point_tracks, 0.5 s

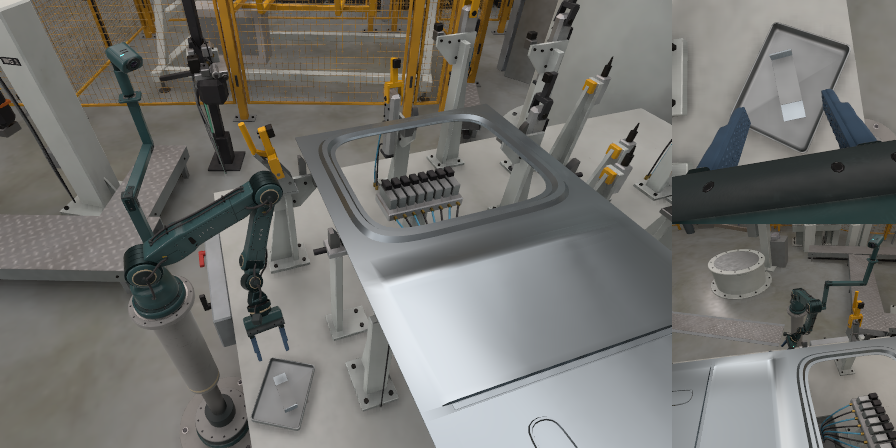R -187 377 1190, 26 96 12, -92 29 -27, 72. Camera 1237, -1 -72 -69
0: (260.5, 312.5, 1.176)
1: (286.7, 344.5, 1.203)
2: (257.0, 356.0, 1.177)

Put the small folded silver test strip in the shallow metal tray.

0: (260.6, 311.4, 1.174)
1: (286.7, 343.4, 1.202)
2: (256.9, 354.8, 1.177)
